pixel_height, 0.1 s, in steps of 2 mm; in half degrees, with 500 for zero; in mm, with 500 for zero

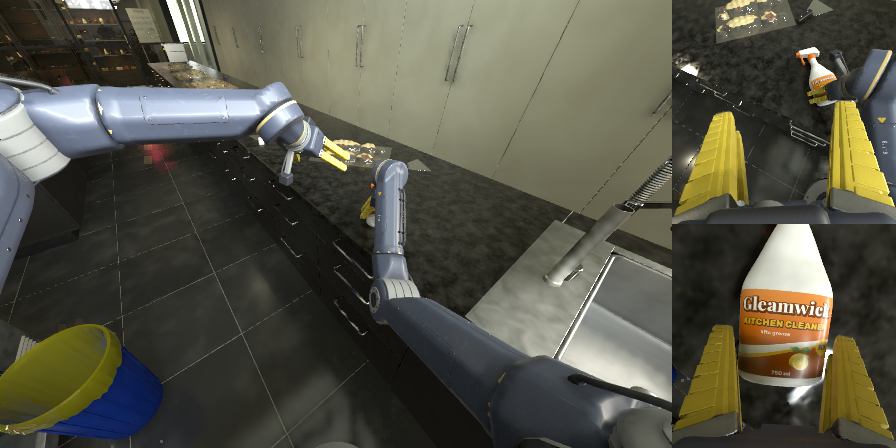R 173 550 687, 8 93 35, 98 0 -21, 110. L -40 279 604, 29 67 68, 92 0 -39, 110. Camera 1494, 0 65 76, 100 0 0

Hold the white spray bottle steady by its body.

R381214477490500502500 L320158607
